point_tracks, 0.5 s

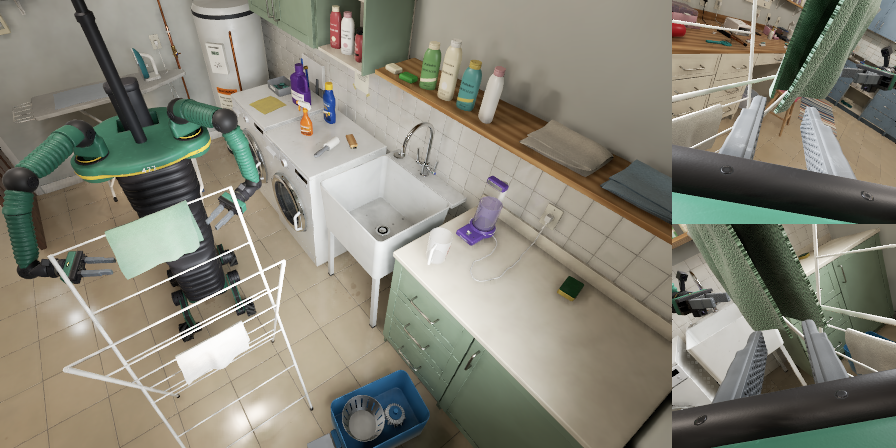R -827 154 1341, 99 -2 16, 11 84 -54, 36. L -499 -2 1488, -51 69 -51, -85 -48 20, 36. Base. Camera 2173, -1 -70 -72
0: (72.9, 266.4, 1.321)
1: (110.8, 258.2, 1.356)
2: (107.3, 272.0, 1.325)
10: (231.6, 203.0, 1.550)
11: (206.9, 219.3, 1.494)
12: (217.8, 225.9, 1.483)
base: (0.000, 0.000, 0.000)

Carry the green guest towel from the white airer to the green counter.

0: (76.5, 270.6, 1.334)
1: (113.5, 261.2, 1.368)
2: (110.4, 274.7, 1.336)
10: (232.5, 207.5, 1.560)
11: (207.3, 222.9, 1.504)
12: (217.8, 229.5, 1.489)
